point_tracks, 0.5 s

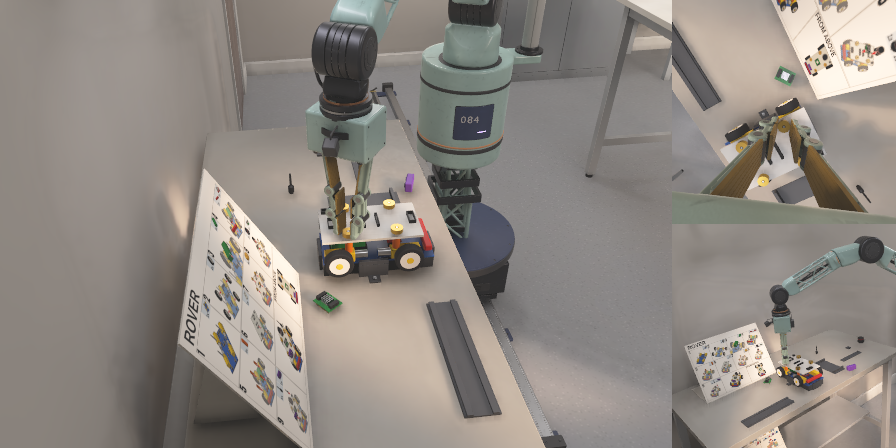R 23 -2 1163, 3 81 58, -87 -27 41, 23. Base. Camera 798, -3 -81 -58
0: (346.0, 168.1, 1.094)
1: (356.9, 225.1, 1.154)
2: (337.2, 219.1, 1.172)
base: (0.000, 0.000, 0.000)

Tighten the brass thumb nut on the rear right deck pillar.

0: (346.6, 167.9, 1.094)
1: (349.5, 226.4, 1.152)
2: (345.3, 217.5, 1.176)
